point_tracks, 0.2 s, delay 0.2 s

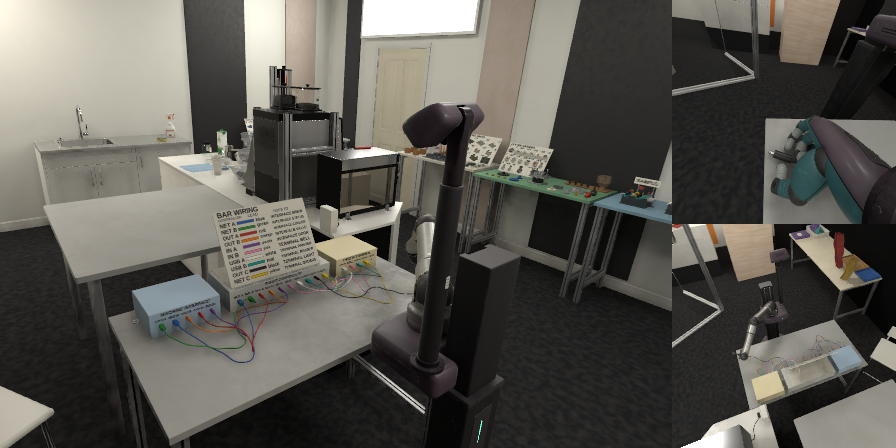R 471 305 1859, 41 81 42, 27 34 -90, 12, tips 17 28 107, 17 66 108, 7 43 74, -10 40 66, -21 39 60. Base. Camera 901, 4 -94 -34
0: (433.5, 271.6, 1.809)
1: (440.3, 290.6, 1.874)
2: (443.9, 294.1, 1.845)
3: (0.017, 0.028, 0.107)
4: (0.017, 0.066, 0.108)
5: (0.007, 0.043, 0.074)
6: (-0.010, 0.040, 0.066)
7: (-0.021, 0.039, 0.060)
base: (0.000, 0.000, 0.000)

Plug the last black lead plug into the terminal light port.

0: (433.5, 271.9, 1.809)
1: (440.7, 291.2, 1.871)
2: (443.4, 293.9, 1.849)
3: (0.017, 0.033, 0.106)
4: (0.018, 0.061, 0.108)
5: (0.007, 0.044, 0.073)
7: (-0.021, 0.039, 0.059)
